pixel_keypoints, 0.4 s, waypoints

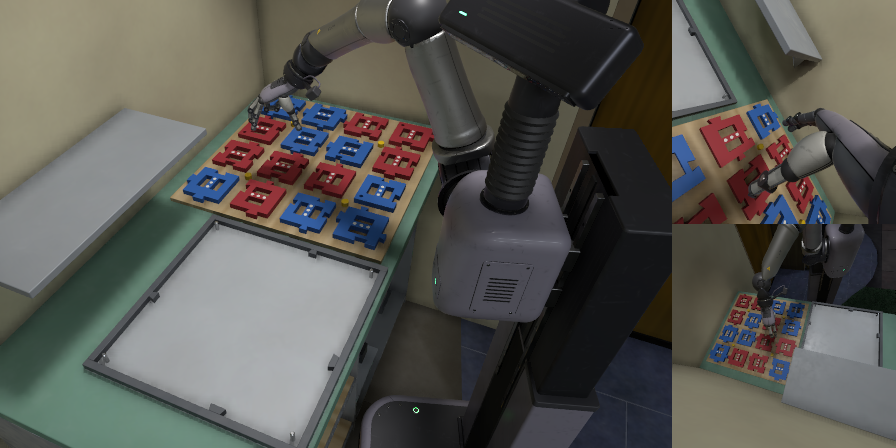R -132 -216 1145, 0 73 69, -100 -6 6, 81, tips 13 -10 103, 20 88 105, 5 89 105, -8 33 57. Base. Camera 1655, 0 -73 -69

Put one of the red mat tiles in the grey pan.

R450296533468370530439365531t500520501i500479501m500479500r500500499 B500500500
